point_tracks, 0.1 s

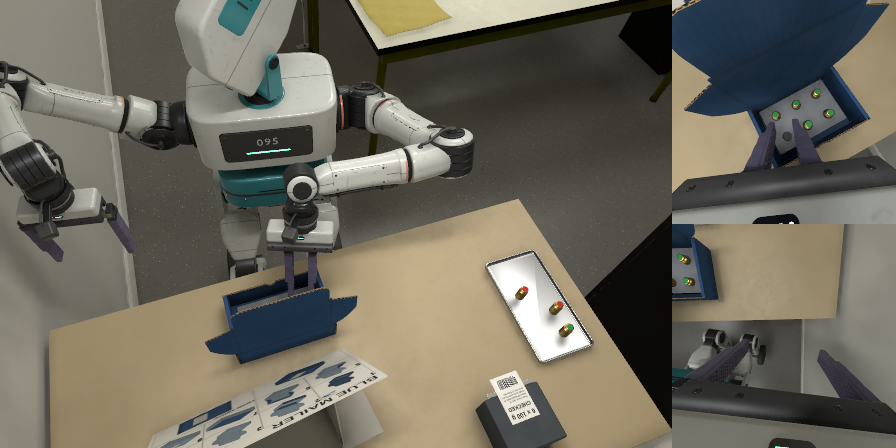R -484 51 977, -2 55 84, -99 12 -10, 128. L -74 144 1043, -3 85 52, -100 -4 0, 31. Base. Camera 1057, 2 -55 -84
0: (66.5, 214.9, 0.876)
1: (131.2, 244.2, 0.984)
2: (54.5, 253.4, 0.970)
10: (299.8, 243.7, 0.980)
11: (288.3, 290.0, 1.043)
12: (312.1, 290.9, 1.043)
base: (0.000, 0.000, 0.000)

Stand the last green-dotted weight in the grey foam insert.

0: (66.6, 214.9, 0.876)
1: (131.3, 244.2, 0.984)
2: (54.5, 253.4, 0.969)
10: (324.9, 245.1, 0.980)
11: (314.2, 292.1, 1.042)
12: (338.0, 291.1, 1.044)
